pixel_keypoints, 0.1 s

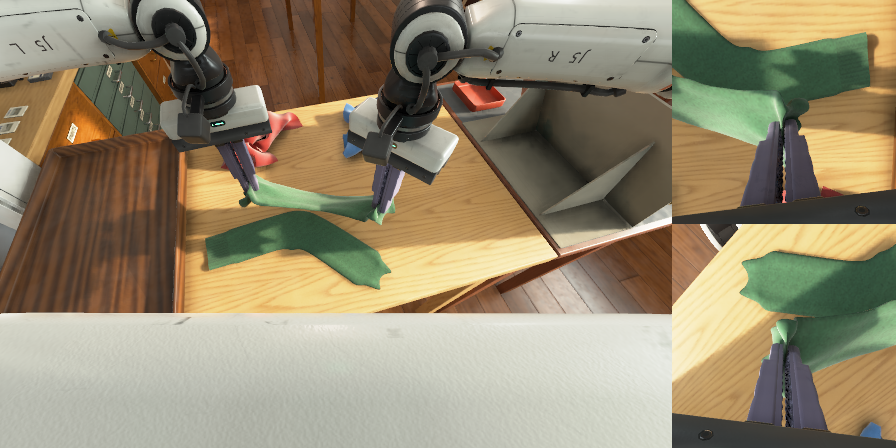R 81 -38 451, 0 50 86, -79 -53 31, 4. L -160 -76 473, 0 49 87, -95 26 -15, 4. Base. Head 0 60. Camera 507, 0 -50 -87

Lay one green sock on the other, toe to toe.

R542403490537481494528472491 L373373490396451492406447491 B500500500
